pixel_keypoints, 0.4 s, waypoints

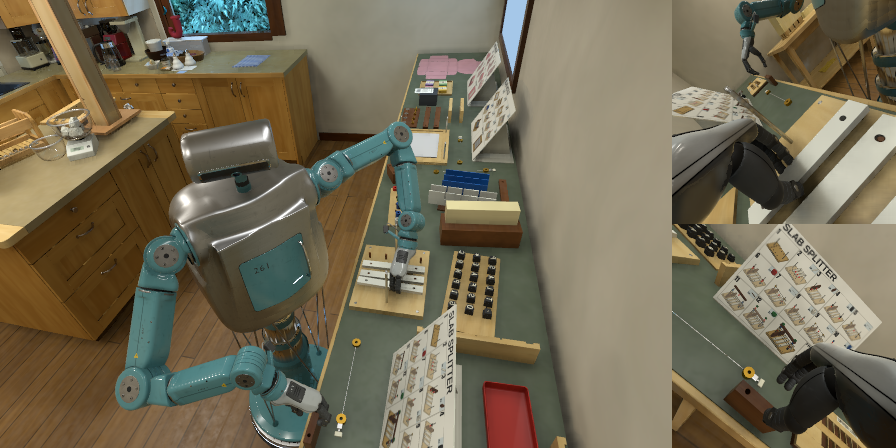R -62 456 925, 10 77 63, 96 10 -27, 38, tips 15 20 125, 21 73 126, 4 74 125. L 203 205 1286, 6 80 60, 36 -58 73, 22, tips 15 -23 124, 22 -61 125, 4 -59 126. Base. Camera 1893, -9 -77 -63

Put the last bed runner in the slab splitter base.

R466744500461777501486787499t500500500i500500500m500500500 L561552502560587497559596506t502471490i498518493m501510496 B500500500
